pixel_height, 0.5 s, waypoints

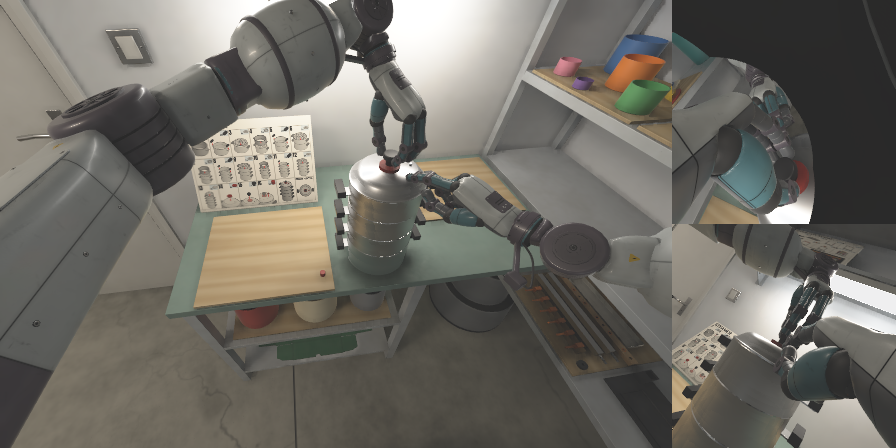R 209 412 438, -45 69 57, -42 -73 54, 0, tips 44 96 117, 40 136 149, 7 50 81. L 121 326 518, 1 100 0, -72 1 69, 28, tips 22 -33 153, 34 -81 154, 9 -82 155. Base. Head -8 47. Camera 683, 0 73 68, 100 0 0

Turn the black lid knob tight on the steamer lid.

R429208263498500498500t500500500i499483505m500500500 L390152356500453500507t500504500i500496500m500497500 B500500500
